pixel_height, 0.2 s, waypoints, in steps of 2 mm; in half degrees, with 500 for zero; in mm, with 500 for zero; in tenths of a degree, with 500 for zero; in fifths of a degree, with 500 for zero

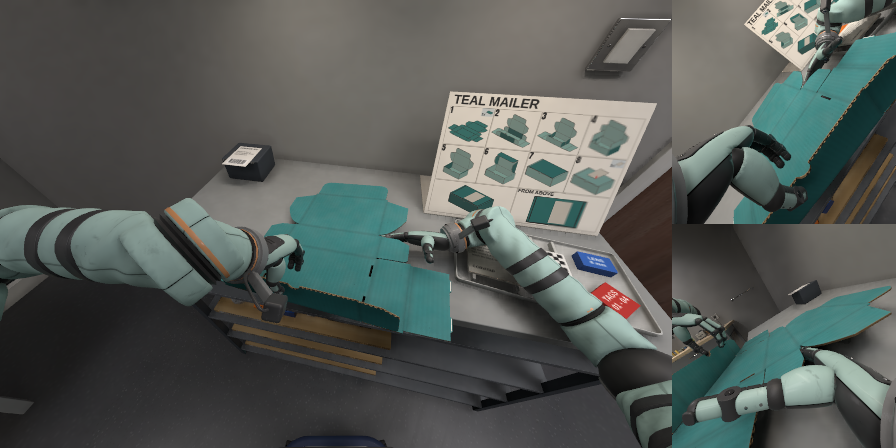R 132 397 269, -66 32 -68, -67 18 72, 81, tips 68 -22 80, 22 120 82, 3 129 86. L -81 334 202, 0 100 -2, -37 -2 -93, 35, tips 13 -15 104, 18 -63 105, 4 -63 105. Base. Head 0 31. Camera 1267, 0 72 70, 100 0 0

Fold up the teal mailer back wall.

R397263435t500499500i500501499m500500500 L285271469502514499499t500500500i500499500m500500500 B500500500 E499500
